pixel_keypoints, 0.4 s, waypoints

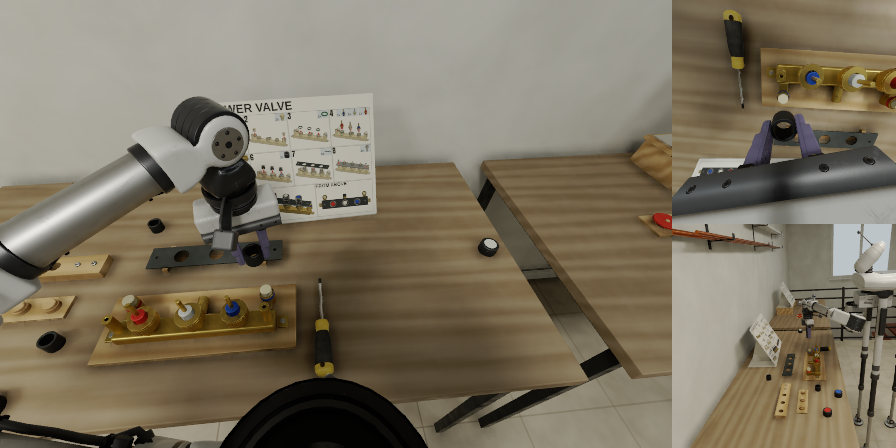R -141 49 493, 0 68 73, -93 27 -25, 31. Base. Head -6 47. Camera 561, 0 -68 -73

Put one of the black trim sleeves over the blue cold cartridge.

R363526445401589454374603455 B500500500
